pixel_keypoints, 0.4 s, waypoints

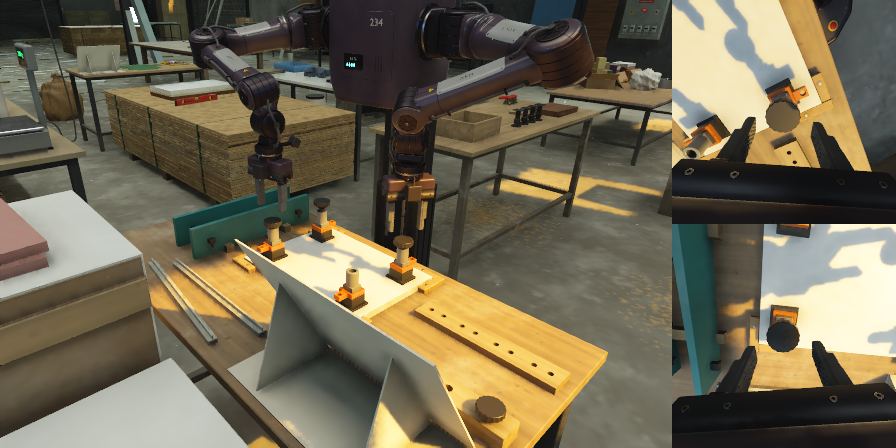R -165 -53 1199, -1 91 42, 80 26 -54, 63. L 164 2 1109, -1 91 42, 98 -7 17, 63. Base. Camera 625, 1 -91 -42

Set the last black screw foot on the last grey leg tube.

R432400502423462502446473502 L570427501583497501550501501 B479542453
